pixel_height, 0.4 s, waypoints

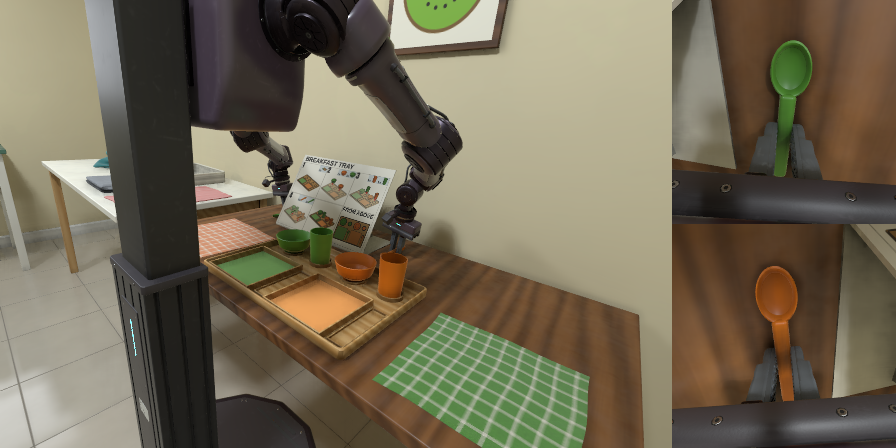R 223 398 981, -4 97 22, -75 -18 64, 13. L -180 397 1343, 22 97 -2, -71 18 69, 13. Base. Camera 415, 2 31 95, 100 -7 0

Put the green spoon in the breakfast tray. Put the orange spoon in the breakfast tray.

R403227104499496498487 L280191104503505502487 B500500500
